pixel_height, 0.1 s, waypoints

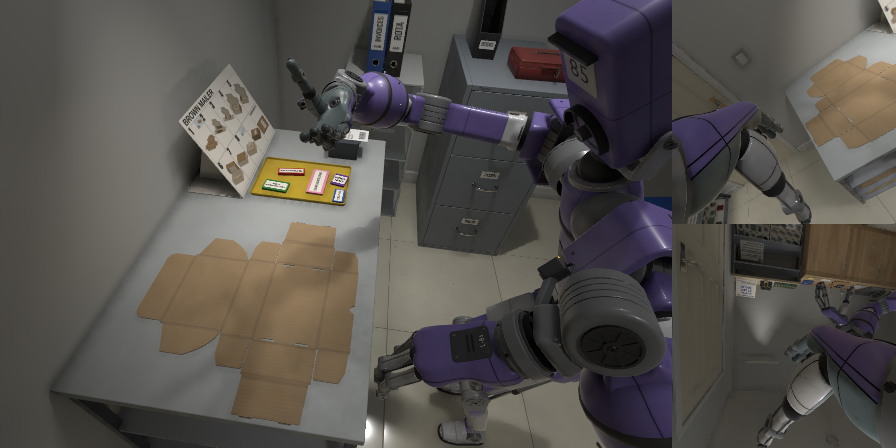R -40 253 503, -45 -70 -55, 25 50 -83, 96, tips 15 -12 123, 21 106 124, 4 106 125, -13 107 122. L 140 463 188, 0 100 0, 99 0 -12, 96, tips 15 12 123, 21 -106 124, 4 -106 125, -13 -107 122. Base. Camera 805, 3 71 70, 100 -4 0

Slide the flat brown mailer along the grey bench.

R245115470401490367500t500500500i500500500m500500500r500500500 L429376342 B500500500
